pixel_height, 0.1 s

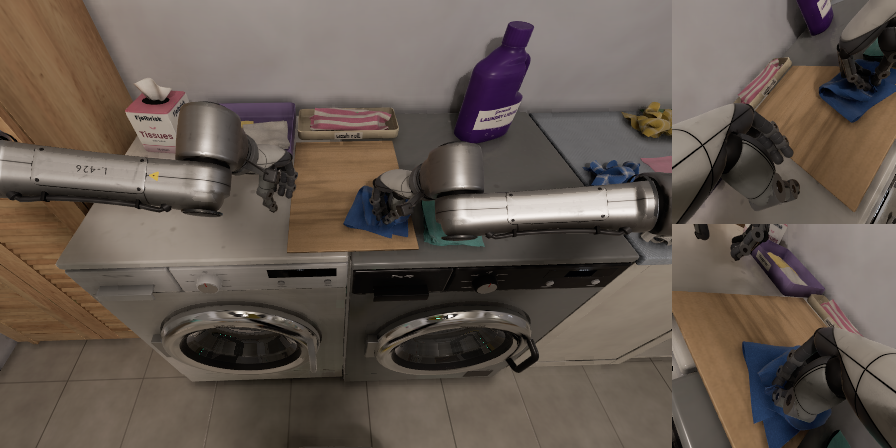R 108 521 471, -1 100 2, -53 -2 85, 0, tips 18 46 132, 25 61 134, 7 60 134, -11 57 131. L -112 455 463, -1 100 -1, -38 -1 -92, 29, tips 15 -28 134, 25 -73 135, 7 -73 135, -11 -74 131. Base. Head 0 49. Camera 551, 0 75 66, 100 0 0

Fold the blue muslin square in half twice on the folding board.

R385217030499501500500t499501500i499498499r500502500 L279197097500500500501t500500500i500500500m500500500r500500500 B500500500
